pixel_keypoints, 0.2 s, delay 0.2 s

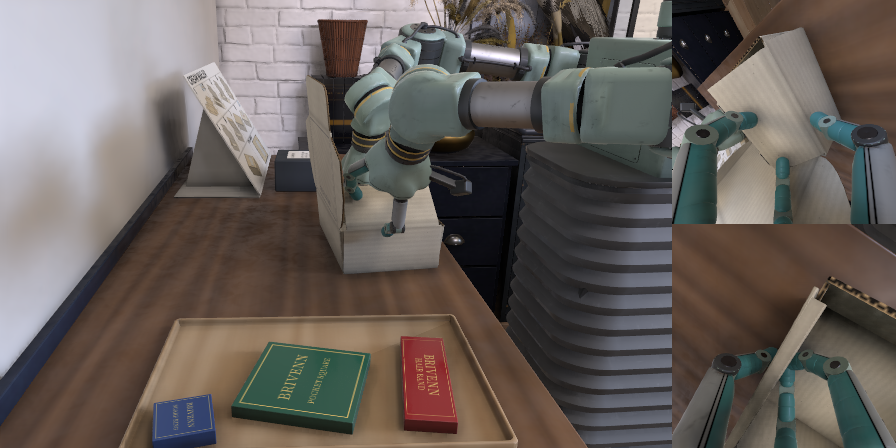R 48 -19 1094, -6 81 58, 13 58 -80, 5, tips 0 -14 145, 5 7 141, -5 7 140. L 72 -29 861, -13 47 87, 13 88 -46, 68, tips 0 42 147, 36 -21 146, -36 -23 146. Base. Camera 370, 1 -94 -34

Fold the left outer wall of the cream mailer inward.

R529404500523478502525492498t500524486i482486485m516487487 L564411495552516493542446494t500499500i500500500m500503500 B500500500
